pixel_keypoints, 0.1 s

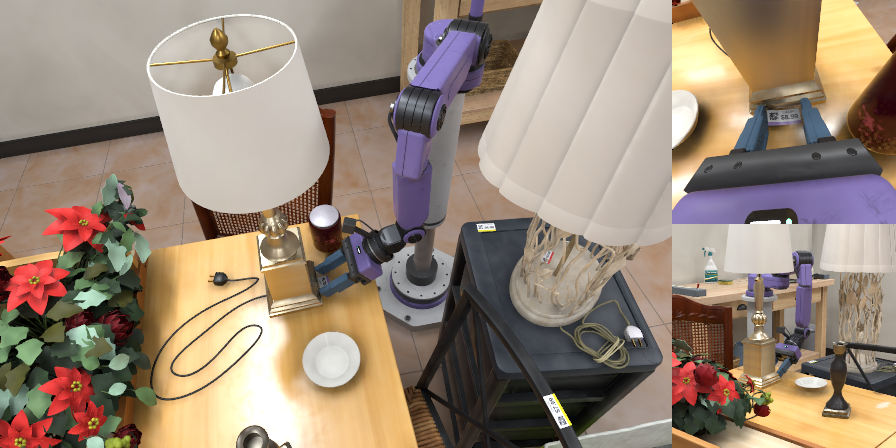R -23 118 980, -77 51 37, -19 -75 64, 46. Camera 847, -8 -63 -77

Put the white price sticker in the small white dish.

R534540502490599504486563500
